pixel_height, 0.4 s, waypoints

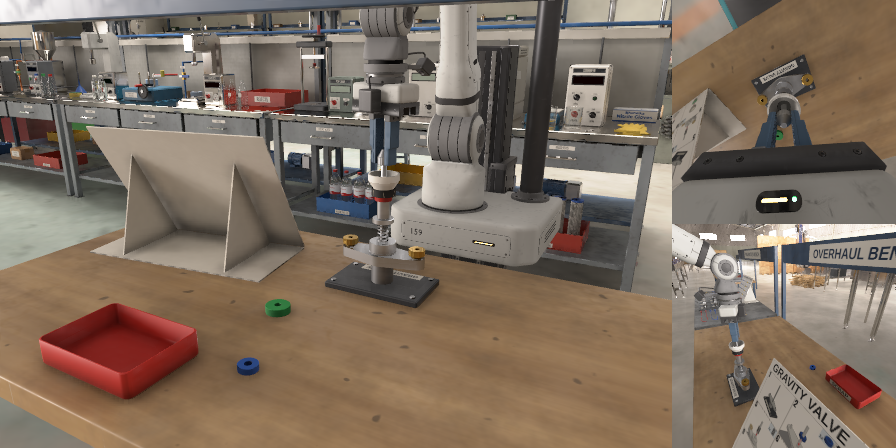R 79 181 910, 0 100 0, 64 0 -77, 20. Base. Camera 420, 0 31 95, 100 1 0

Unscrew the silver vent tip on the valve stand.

R383155240500501500493 B500500500
